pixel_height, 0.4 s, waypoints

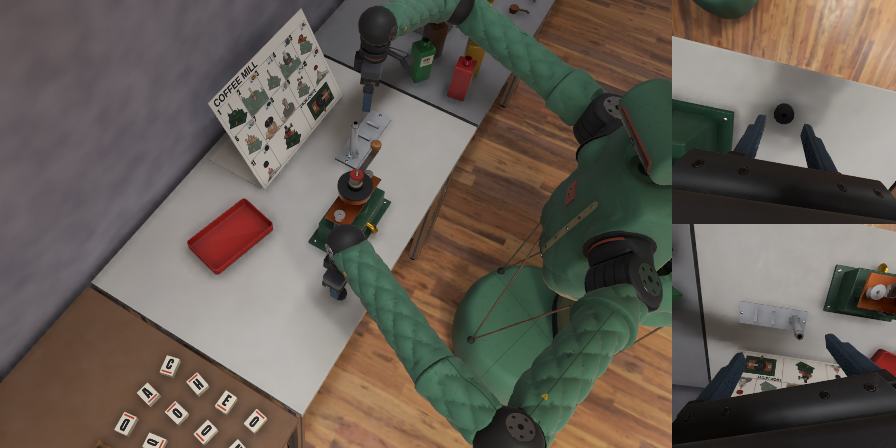R 136 1137 1075, 0 100 0, -15 0 -99, 110. L 70 1320 608, 0 100 0, -51 0 -86, 50. Camera 1384, 4 86 51, 100 -4 0

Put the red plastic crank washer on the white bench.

R368089248500500500500 L344245214500500500500
